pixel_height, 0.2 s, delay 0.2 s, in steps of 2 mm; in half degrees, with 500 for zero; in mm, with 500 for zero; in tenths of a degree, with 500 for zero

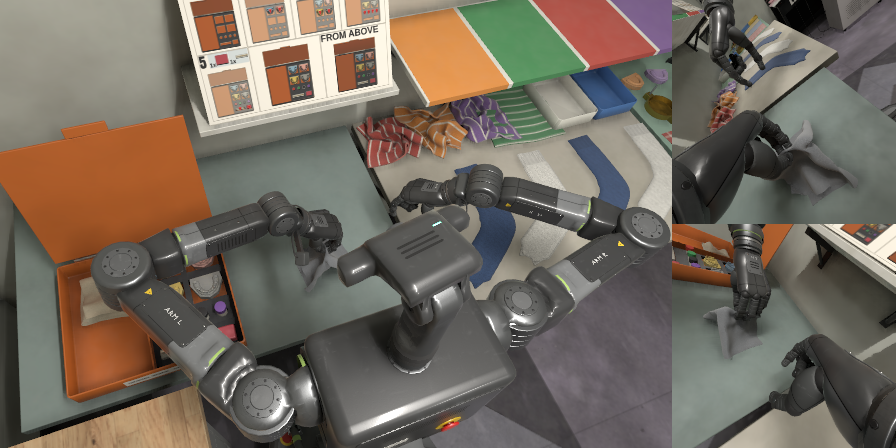R 234 965 599, -16 98 -7, -86 -11 49, 28, tips 15 17 124, 15 76 126, 6 43 74, -10 40 66, -22 40 59. L 43 1016 537, 2 100 1, -93 2 -36, 1, tips 15 -41 123, 22 -56 125, 5 -56 125, -13 -52 122, -28 -53 109. Base. Camera 1901, 6 86 51, 100 -7 0

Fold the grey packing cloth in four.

R404217468t500500500i500500500m500500500r500500500l501500500 L321241460500495500499t501487495i499510496m500505498r500500500l500499500 B500500500
